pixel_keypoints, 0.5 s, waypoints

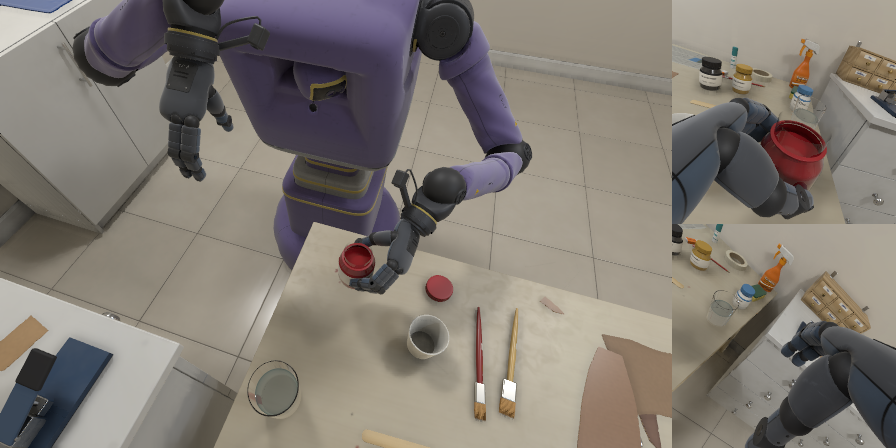R -185 -115 504, 0 56 83, -31 79 -53, 83, tips 17 -11 104, 26 92 107, 7 92 107. L 38 73 594, -85 35 40, -8 -83 56, 53, tips 17 -5 106, 26 -74 107, 7 -75 107. Camera 649, 0 -56 -83

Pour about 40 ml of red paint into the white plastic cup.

R344270500391350500356419500 L595532477527547477532593487t502469494i500522495m500512498
